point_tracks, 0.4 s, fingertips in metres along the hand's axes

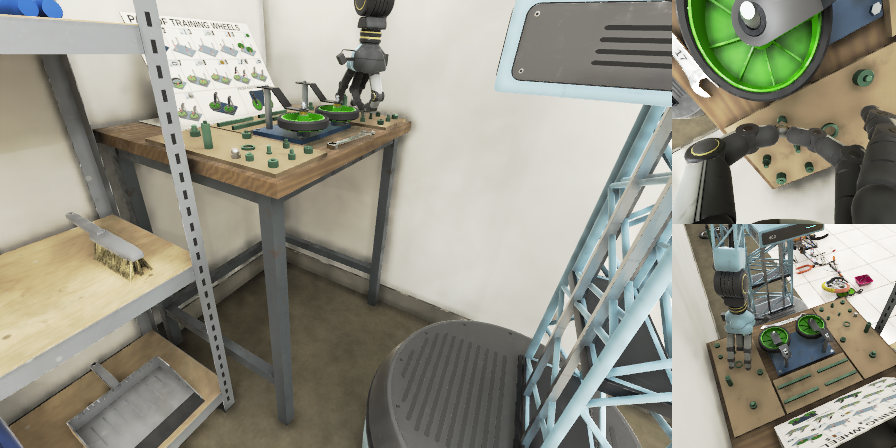R 83 -349 978, -6 85 52, -48 -48 73, 8, tips 0 -18 158, 30 106 170, 0 13 160, -30 107 171. Base. Camera 1012, 3 -87 -49
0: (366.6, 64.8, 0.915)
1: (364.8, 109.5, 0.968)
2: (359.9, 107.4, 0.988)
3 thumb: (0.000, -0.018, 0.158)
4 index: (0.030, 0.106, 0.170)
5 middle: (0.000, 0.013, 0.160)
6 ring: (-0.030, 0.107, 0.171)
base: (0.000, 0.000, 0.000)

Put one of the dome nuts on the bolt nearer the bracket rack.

0: (366.7, 60.2, 0.909)
1: (364.2, 105.2, 0.965)
2: (360.6, 103.8, 0.980)
3 thumb: (0.000, -0.016, 0.157)
5 middle: (0.000, 0.009, 0.158)
